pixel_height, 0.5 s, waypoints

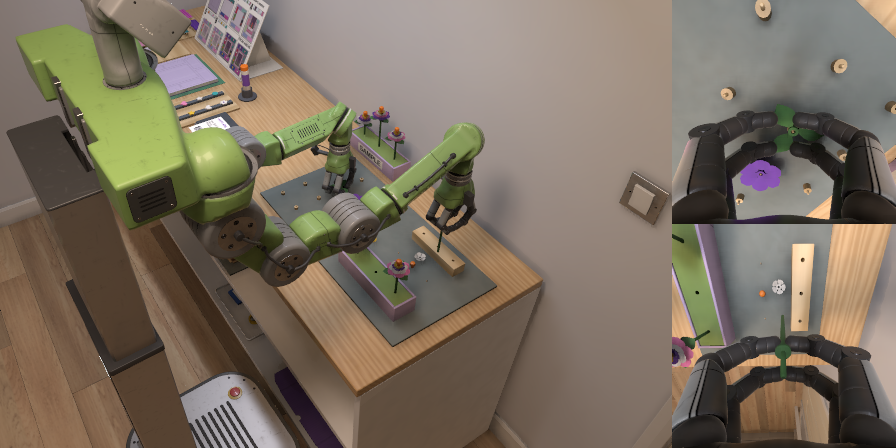R 278 998 1037, 1 100 0, 83 -1 56, 2, tips 19 -9 130, 18 8 130, -18 6 129, -18 -6 129. L 14 1164 1366, 0 100 0, 45 0 89, 14, tips 18 16 130, 18 -14 130, -18 -15 131, -18 14 131. Base. Camera 1180, 0 69 72, 100 0 0

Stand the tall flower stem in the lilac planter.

R399233186499500501498t500503498i500496498m500498498r500502498 L338188018500500500486t500499499i500503499m500504498r500496498 B500500500
